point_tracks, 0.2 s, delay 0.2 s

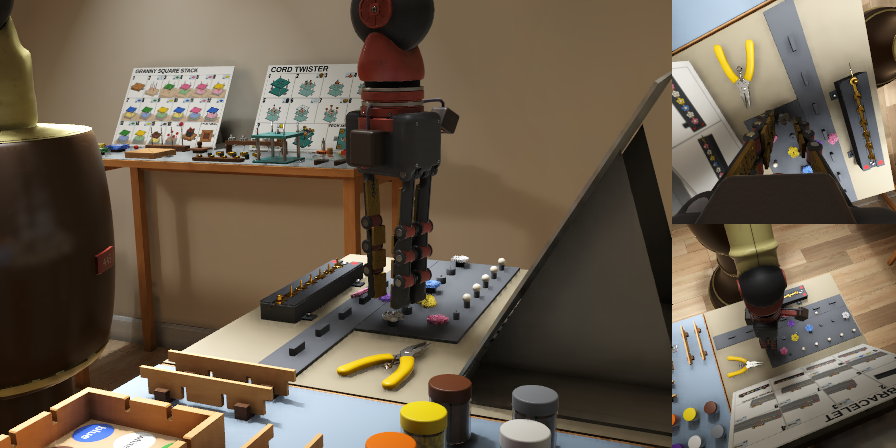R 60 61 837, 2 98 21, -70 -14 70, 31. Camera 287, -2 -98 -21
0: (391.4, 168.3, 0.812)
1: (409.9, 285.3, 0.819)
2: (373.8, 276.2, 0.854)

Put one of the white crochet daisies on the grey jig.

0: (391.6, 170.8, 0.812)
1: (410.0, 287.7, 0.819)
2: (374.3, 278.8, 0.854)
